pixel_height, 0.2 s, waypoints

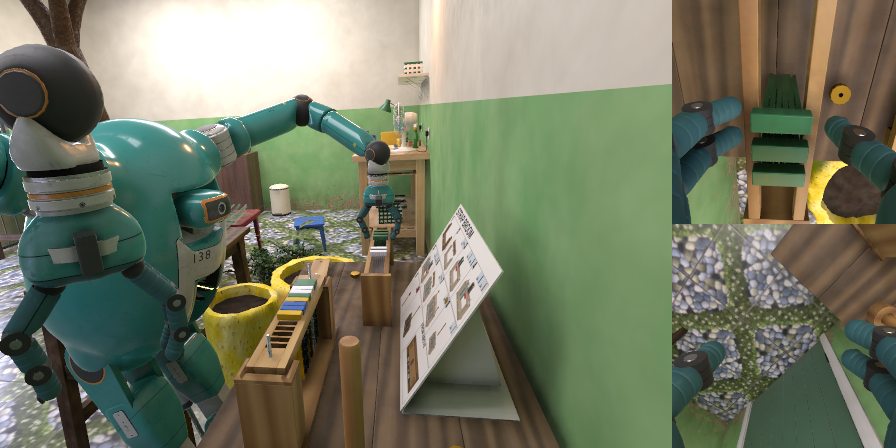R -219 211 315, 0 100 0, 81 0 59, 84, tips 0 -51 145, 12 50 147, -12 50 147. L 109 355 1103, 0 100 0, -99 0 15, 58, tips 0 38 145, 12 -37 147, -12 -38 146. Base. Camera 504, -2 28 96, 100 6 0

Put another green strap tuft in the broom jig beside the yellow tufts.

R113360294500500500501t500500500i500500500m500501500 L379233148500500500500t500501500i500500500m500500500
